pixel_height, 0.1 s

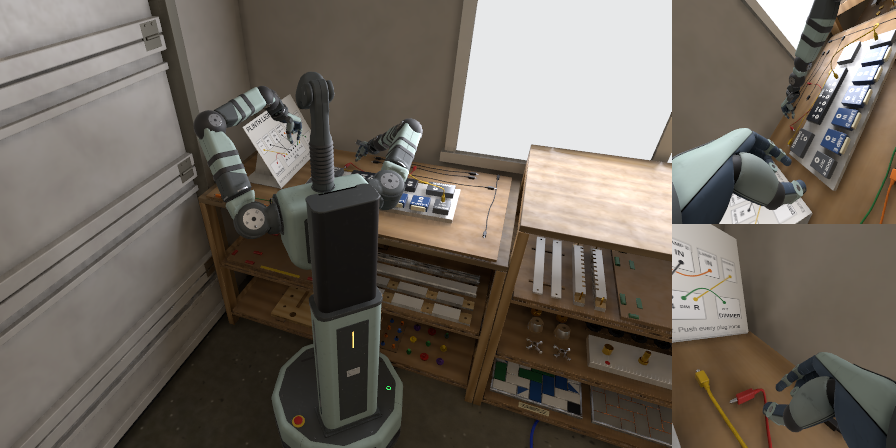R 71 927 1810, -53 84 14, 5 -14 99, 9, tips 13 24 104, 13 55 105, 5 36 63, -8 34 56. L -172 687 1502, 0 100 -1, -59 -1 -81, 13, tips 13 -21 104, 13 -57 105, 5 -37 62, -9 -34 55. Base. Camera 996, -2 58 81, 100 3 0

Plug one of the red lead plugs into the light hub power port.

R355156069504487490502t500498501i500502500m500500500r500500501 L294138308500500500501t500501500i500500500m500500500r500500500 B500500500
